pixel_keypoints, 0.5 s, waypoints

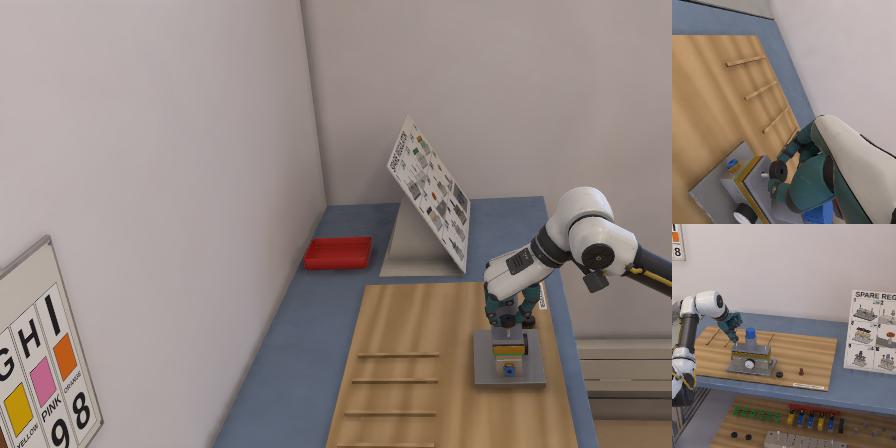R 278 154 1223, 7 71 70, -99 15 -6, 10, tips 15 28 124, 16 62 125, 7 44 64, -10 41 57, -21 40 52. Base. Camera 776, -12 -92 -39

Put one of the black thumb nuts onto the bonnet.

R677565506675636505663639506t502516495i502483494m500501499r499502499l500501499 B500500500
